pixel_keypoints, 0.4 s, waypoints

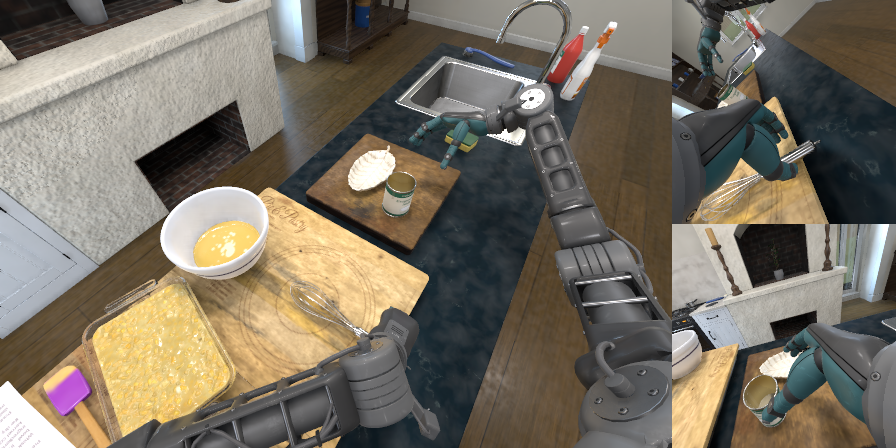R 228 -179 730, -62 71 33, -52 -69 51, 95, tips 15 -8 124, 21 101 126, 4 102 125, -13 101 122. L 101 230 556, -8 57 82, -55 66 -51, 43, tips 15 -19 124, 21 -77 125, 4 -77 125, -12 -77 122. Base. Head -41 53. Camera 669, 0 -61 -80

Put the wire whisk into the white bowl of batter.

R629329500609411497576370502t501500500i500500500m500500500r500500500 L569658520544707515560660519t500501500i500501500m500500500r500500500 B500500500
